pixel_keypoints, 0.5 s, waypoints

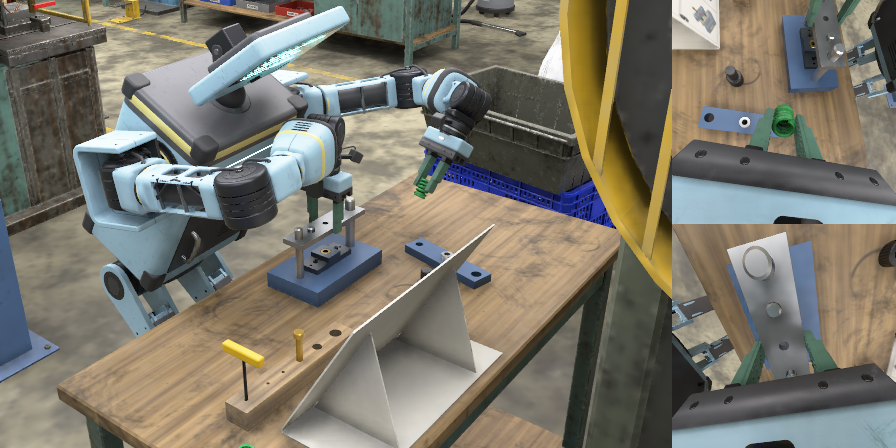R -23 -2 1772, 0 89 46, 79 28 -55, 54. L 198 -88 1834, -47 88 6, -58 -37 72, 29. Base. Camera 940, -1 -89 -46

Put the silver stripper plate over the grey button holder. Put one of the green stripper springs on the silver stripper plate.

R488428504477498502500511505 L613368500584437494591442506
